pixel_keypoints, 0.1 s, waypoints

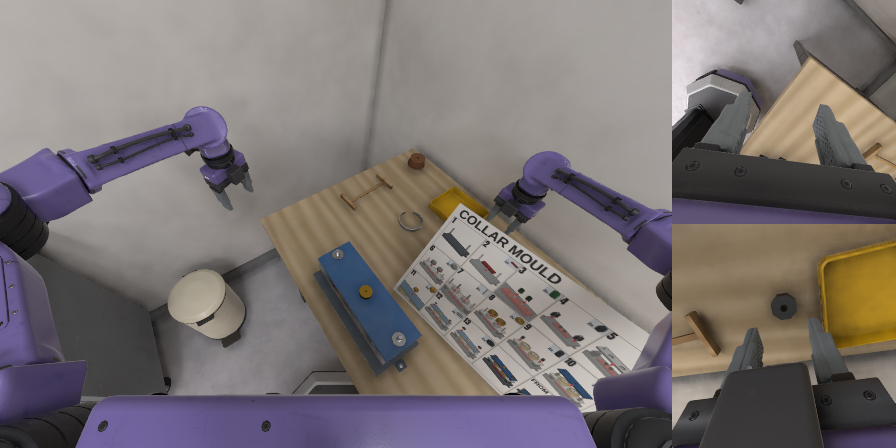R 477 0 758, 0 58 81, -55 -68 49, 50. L -264 -76 700, 0 57 82, 55 -68 48, 66. Base. Head 0 55. Camera 1511, 0 -57 -82

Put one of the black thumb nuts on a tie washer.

R679466526667517524648493523 L385405499413442499390472499 B500500501 E500498
